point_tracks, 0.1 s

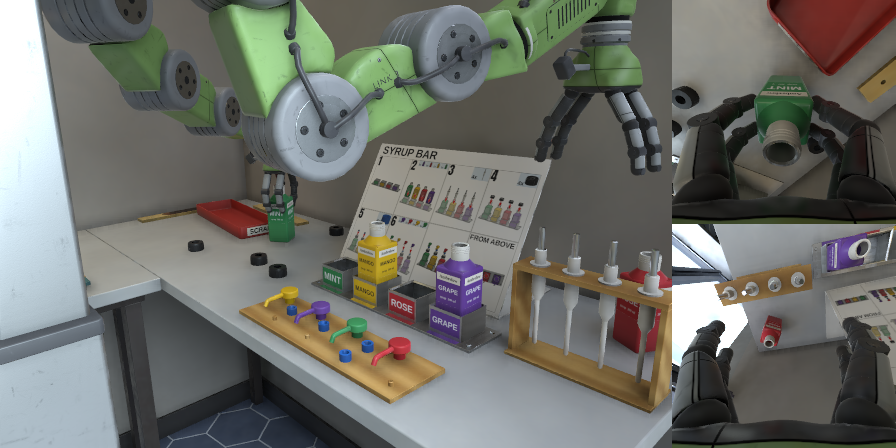R 362 -94 751, 3 96 26, -52 -21 83, 126, tips 18 -74 147, 18 74 147, -18 74 147, -18 -74 147. L -146 -51 1417, 3 96 26, 28 -26 92, 55, tips 18 35 146, 18 -36 146, -18 -35 146, -18 35 146. Base. Camera 1220, -3 -96 -27
0: (601.3, 67.5, 0.719)
1: (644.5, 162.5, 0.690)
2: (548.3, 151.2, 0.811)
3: (0.018, -0.074, 0.147)
4: (0.018, 0.074, 0.147)
5: (-0.018, 0.074, 0.147)
6: (-0.018, -0.074, 0.147)
10: (277.7, 158.6, 1.385)
11: (285.3, 200.5, 1.452)
12: (274.6, 206.9, 1.382)
13: (0.018, 0.035, 0.146)
14: (0.018, -0.036, 0.146)
15: (-0.018, -0.035, 0.146)
16: (-0.018, 0.035, 0.146)
base: (0.000, 0.000, 0.000)

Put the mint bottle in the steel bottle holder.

10: (277.6, 158.6, 1.386)
11: (284.8, 200.8, 1.450)
12: (274.9, 206.7, 1.385)
13: (0.018, 0.036, 0.146)
14: (0.018, -0.035, 0.146)
15: (-0.018, -0.035, 0.147)
16: (-0.018, 0.035, 0.147)
